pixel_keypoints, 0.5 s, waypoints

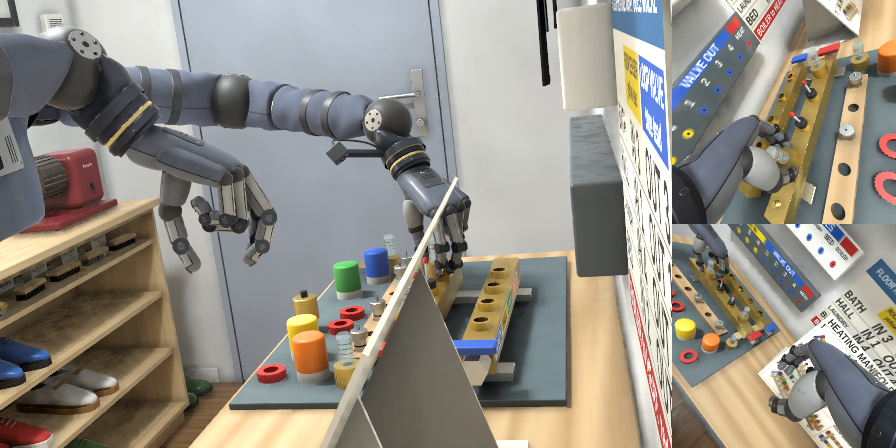R -112 29 816, 14 97 22, 99 -15 5, 40, tips 15 19 124, 24 74 125, 7 74 125, -10 40 66, -22 39 59. L 140 56 1180, 13 97 21, -50 -12 86, 25, tips 16 -27 124, 24 -66 125, 6 -68 125, -10 -43 56, -22 -41 51. Base. Camera 399, -14 -97 -21

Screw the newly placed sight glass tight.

R364362500355551500417537500t500500500i500500500m500500500r500500500l500500500 L591433500601553496599561505t499488497i499505499m500505499r500500500l501500500 B500500500
